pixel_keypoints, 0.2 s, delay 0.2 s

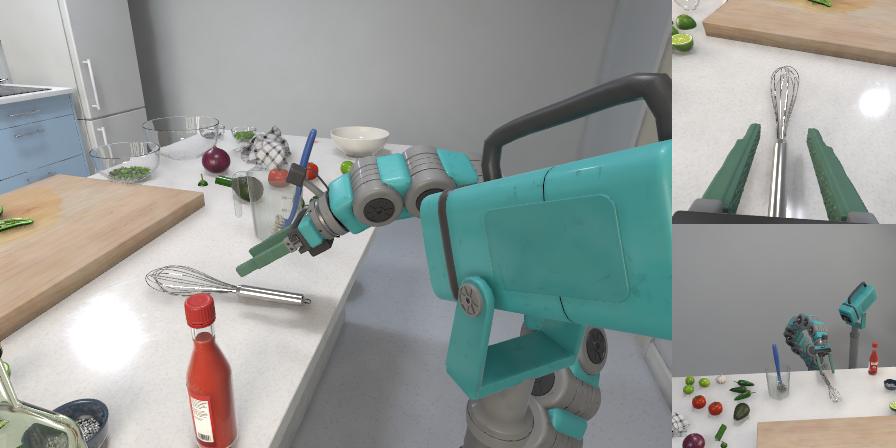R -136 57 693, -82 45 35, 15 -41 90, 50. Camera 1332, 2 -91 -42

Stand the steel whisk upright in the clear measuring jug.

R472504502407570500421539501
